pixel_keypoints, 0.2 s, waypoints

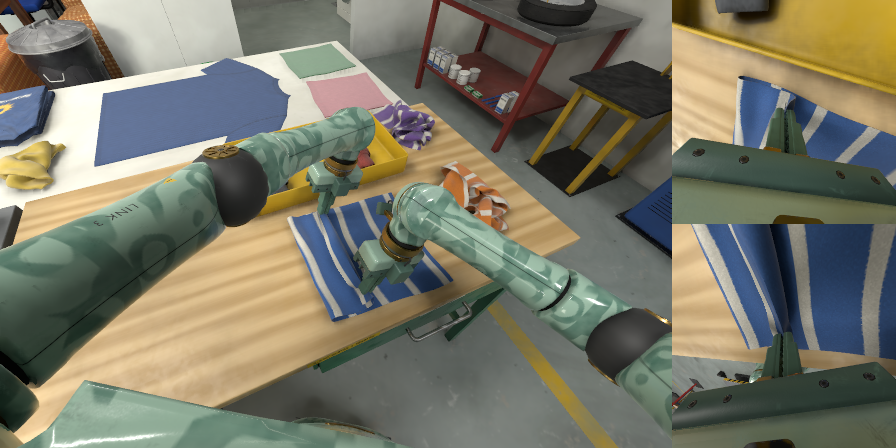R 61 122 562, -34 69 64, 86 -6 51, 2. L -30 -38 687, -28 68 68, 87 -13 48, 2. Base. Head 10 52. Camera 1406, 0 -62 -79

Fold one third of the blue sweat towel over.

R556535492523595491529593486 L500414495489474495479476489 B500500500
